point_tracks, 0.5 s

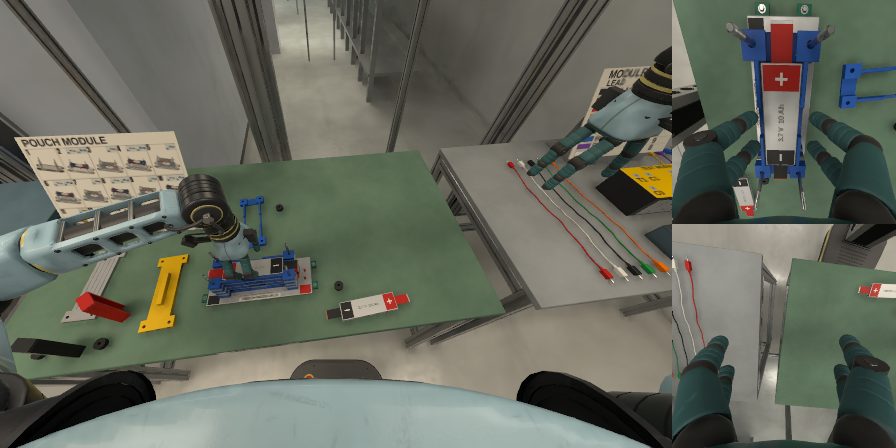R 440 -100 416, 0 58 82, -97 20 -14, 112, tips 19 -66 131, 19 66 131, -19 66 131, -19 -66 131. L -215 90 547, 1 58 82, -13 -81 57, 53, tips 19 34 131, 19 -35 131, -19 -35 131, -19 35 131. Base. Head 0 54. Camera 621, 0 -58 -81
0: (644.6, 103.8, 0.318)
1: (600.3, 163.4, 0.425)
2: (542.2, 175.4, 0.407)
3: (0.019, -0.066, 0.131)
4: (0.019, 0.066, 0.131)
5: (-0.019, 0.066, 0.131)
6: (-0.019, -0.066, 0.131)
10: (227.3, 233.4, 0.449)
11: (248.2, 247.0, 0.568)
12: (245.4, 274.0, 0.526)
13: (0.019, 0.034, 0.131)
14: (0.019, -0.035, 0.131)
15: (-0.019, -0.035, 0.131)
16: (-0.019, 0.035, 0.131)
base: (0.000, 0.000, 0.000)
head: (0.002, 0.950)

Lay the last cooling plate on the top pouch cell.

0: (644.5, 103.8, 0.318)
1: (600.3, 163.4, 0.425)
2: (542.1, 175.4, 0.407)
10: (183.6, 214.1, 0.415)
11: (211.8, 235.9, 0.529)
12: (212.9, 257.0, 0.497)
13: (0.019, 0.029, 0.131)
14: (0.019, -0.028, 0.130)
15: (-0.019, -0.028, 0.131)
16: (-0.019, 0.028, 0.130)
